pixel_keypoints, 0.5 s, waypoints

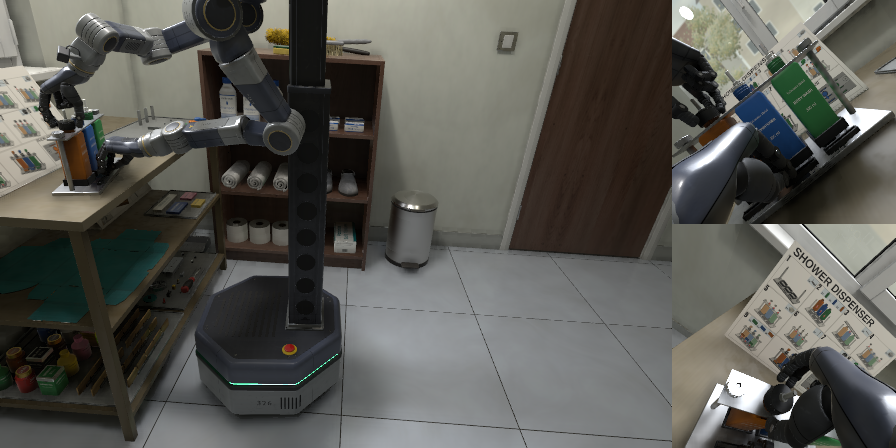R -678 -256 1031, -5 89 45, -100 -6 -1, 45, tips 15 17 124, 24 77 125, 6 77 126, -10 40 65, -22 40 58. L -637 -156 1154, -62 70 36, 79 55 28, 0, tips 12 -48 121, 21 -47 125, 4 -53 127, -12 -47 121, -28 -49 110. Base. Camera 1199, 5 -89 -45

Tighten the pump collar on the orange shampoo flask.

R217272498236348497225347500t503539489i498478496m500478494r500500498l501499498 L293369501278421501271415501t504501501i499505498m500506497r500500501l500500500 B501500500
